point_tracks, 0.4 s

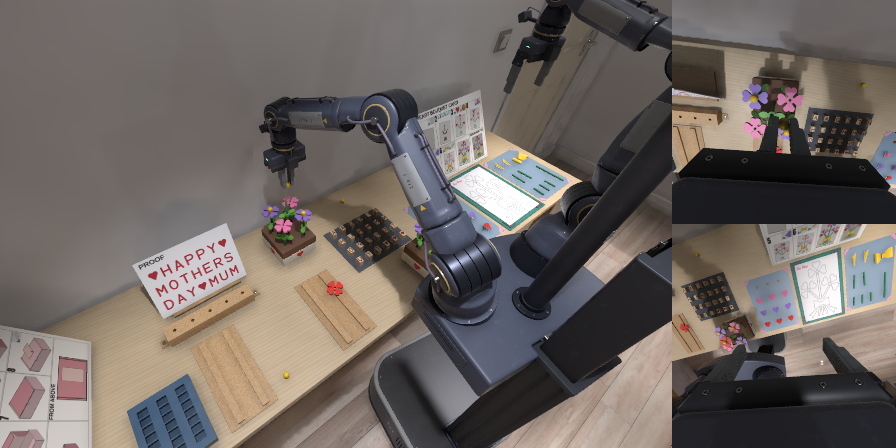R 521 -386 953, -4 69 72, 89 -30 34, 110. L -147 -125 1032, -4 69 72, 78 -43 45, 15. Base. Camera 924, 4 -69 -73
0: (544.2, 36.6, 0.866)
1: (506.3, 87.4, 0.931)
2: (539.4, 79.7, 0.975)
10: (283.3, 147.3, 0.945)
11: (290.9, 179.1, 1.040)
12: (281.1, 183.4, 1.024)
base: (0.000, 0.000, 0.000)

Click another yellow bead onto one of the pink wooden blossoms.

0: (544.1, 36.6, 0.866)
1: (506.2, 87.4, 0.931)
2: (539.3, 79.7, 0.975)
10: (285.2, 158.7, 0.995)
11: (290.3, 188.8, 1.087)
12: (284.9, 191.3, 1.078)
